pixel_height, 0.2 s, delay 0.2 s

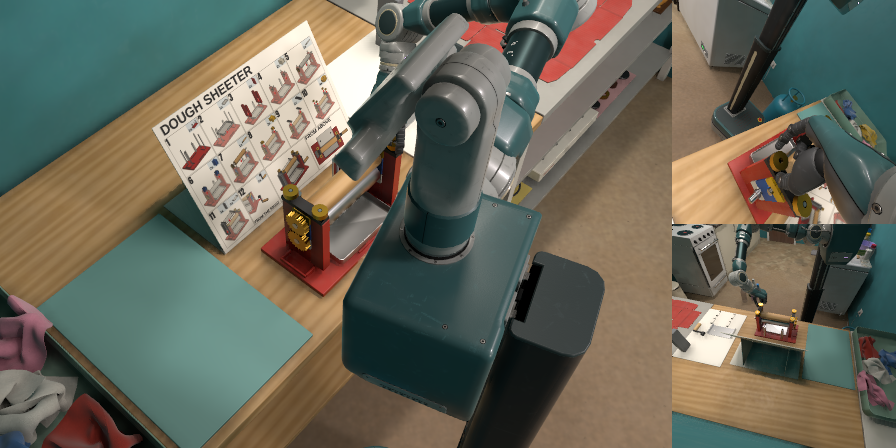R 117 1022 975, 1 100 0, -18 0 -98, 17, tips 5 24 124, 26 67 126, 6 44 69, -10 42 61, -22 41 55. Base. Camera 1220, 0 80 60, 100 0 0

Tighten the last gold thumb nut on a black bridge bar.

R394140198500500500483t500516499i501484497m500500500r500500500l500500500 B500500500
